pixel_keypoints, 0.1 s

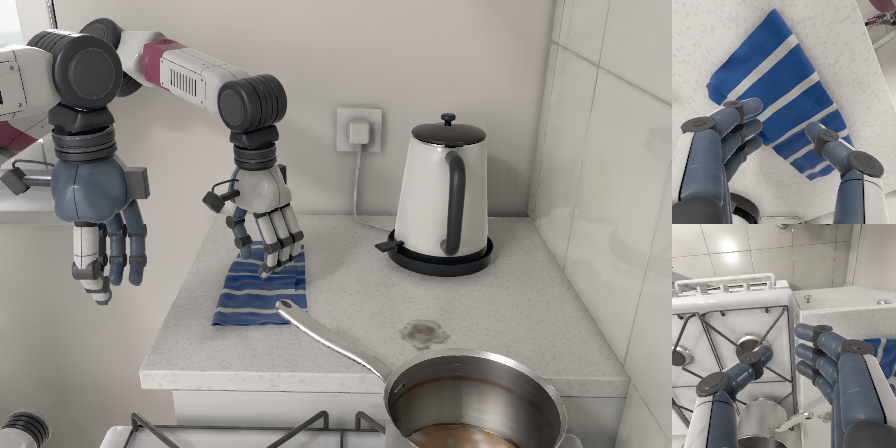R -254 63 715, 0 91 41, 2 -41 91, 22, tips 0 -21 145, 23 19 146, 0 19 146, -23 19 147. L -113 48 962, 0 91 41, -75 -28 61, 46, tips 0 32 145, 23 -31 147, 0 -31 146, -23 -31 147. Camera 1416, 0 -91 -41

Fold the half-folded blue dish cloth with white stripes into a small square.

R256432500267595502279570497t500499501i500500500m500500500r500500500 L418433504409533507437556500t500500500i500500500m500500501r500500500
